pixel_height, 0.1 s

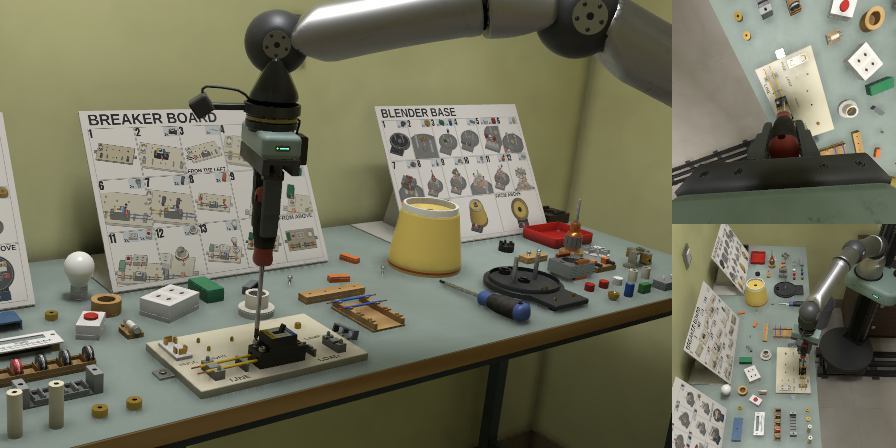R -65 298 1049, 0 100 0, -33 0 94, 32. Camera 500, 2 27 96, 100 -9 0

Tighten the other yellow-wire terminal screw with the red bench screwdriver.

R263221204500500500468
